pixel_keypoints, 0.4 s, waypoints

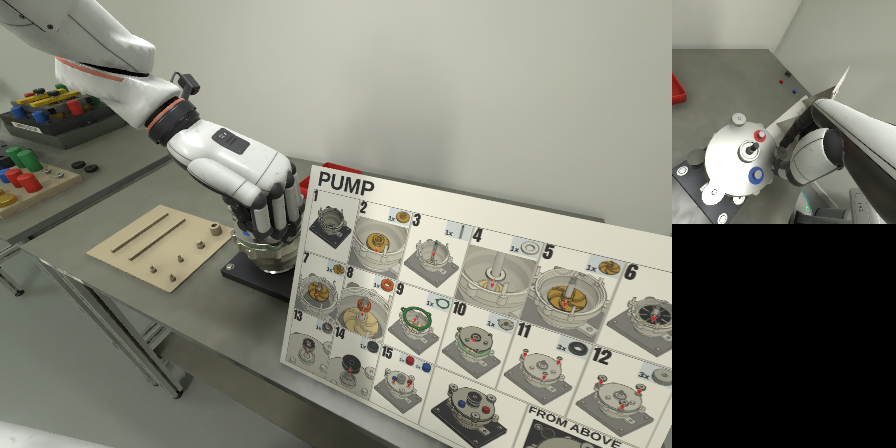R -106 14 500, 4 77 63, 99 6 -14, 11, tips 21 46 177, 22 94 178, 9 62 106, -14 57 94, -30 55 84. Camera 1321, -5 -77 -63

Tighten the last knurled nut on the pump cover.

R419413499428510497440512500t501512496i502487497m500499495r500500496l501500496
